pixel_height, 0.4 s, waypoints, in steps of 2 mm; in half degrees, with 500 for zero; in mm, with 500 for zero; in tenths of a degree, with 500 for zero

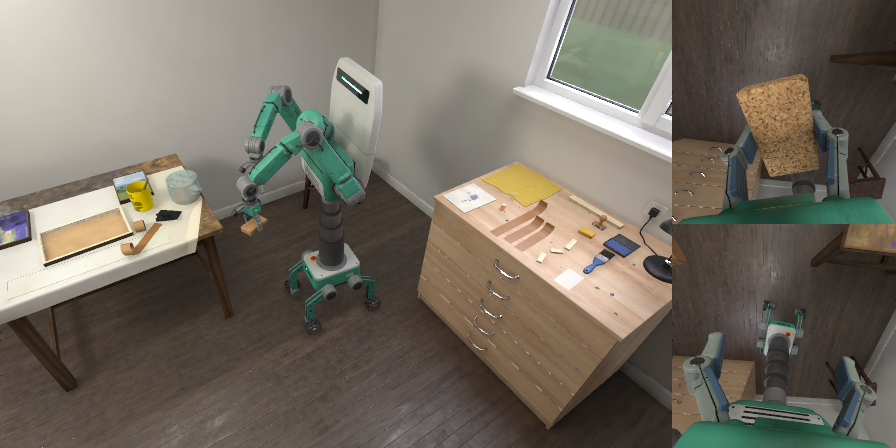R -360 1175 1644, 0 100 0, -43 0 90, 116. L -365 1239 1416, 1 100 0, -80 0 59, 60. Base. Camera 2310, 0 66 76, 100 -1 0

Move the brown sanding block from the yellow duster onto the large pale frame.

R260183568500500500500 L253224536500500501481 B539526440
